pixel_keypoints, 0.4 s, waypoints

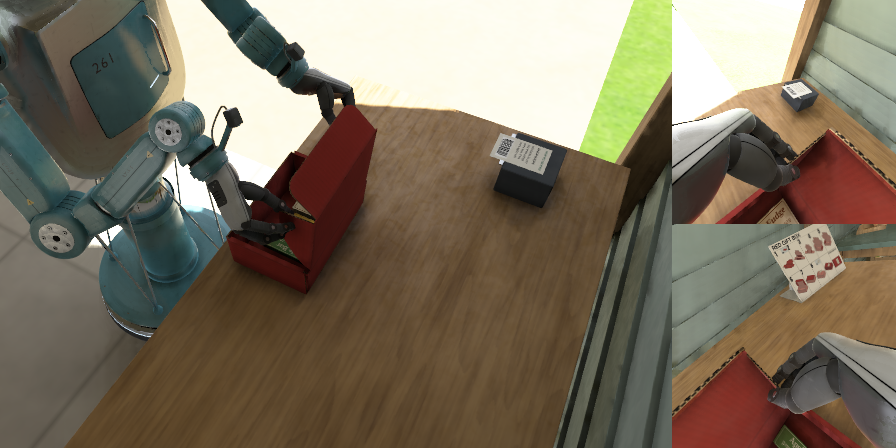R -83 -8 876, 79 23 56, -6 95 -31, 6, tips 16 37 124, 22 58 126, 4 58 126. L 22 -168 995, 34 94 6, -74 31 -59, 4, tips 15 -36 124, 23 -55 127, 4 -56 126. Base. Camera 1689, 0 -58 -81

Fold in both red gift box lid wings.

R377463519445479517444496519t501512496i499488496m500491496 L480280502498372501505370498t500489497i498516494m500506497 B500500500
